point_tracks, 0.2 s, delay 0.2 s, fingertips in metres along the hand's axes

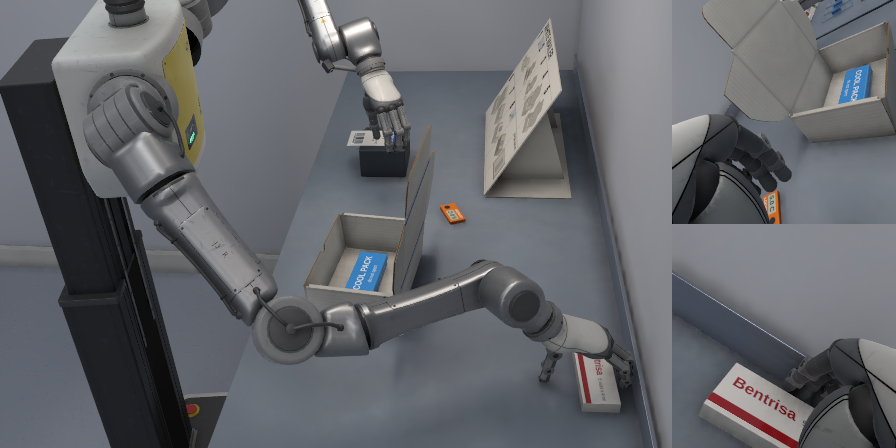R 407 243 1315, 17 74 65, 98 -6 -19, 104, tips 9 -10 133, 25 112 134, 7 113 135, -11 113 131. L 104 -184 1753, 12 87 48, -39 -40 83, 69, tips 12 -8 134, 25 -94 136, 6 -94 135, -11 -94 132. Base. Camera 988, -8 -83 -56
0: (583.3, 322.3, 1.237)
1: (542.5, 371.3, 1.326)
2: (620.1, 369.1, 1.303)
3 thumb: (0.009, -0.010, 0.133)
4 index: (0.025, 0.112, 0.134)
5 middle: (0.007, 0.113, 0.135)
6 ring: (-0.011, 0.113, 0.131)
10: (377.3, 87.6, 1.695)
11: (373.6, 133.1, 1.790)
12: (391.5, 145.9, 1.716)
13 thumb: (0.012, -0.008, 0.134)
14 index: (0.025, -0.094, 0.136)
15 middle: (0.006, -0.094, 0.135)
16 ring: (-0.011, -0.094, 0.132)
base: (0.000, 0.000, 0.000)

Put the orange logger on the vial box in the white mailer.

0: (576.5, 313.9, 1.255)
1: (534.3, 368.6, 1.332)
2: (611.3, 368.8, 1.312)
10: (377.2, 87.6, 1.696)
11: (373.5, 133.0, 1.790)
12: (391.5, 145.9, 1.716)
13 thumb: (0.011, -0.008, 0.134)
14 index: (0.025, -0.094, 0.135)
base: (0.000, 0.000, 0.001)
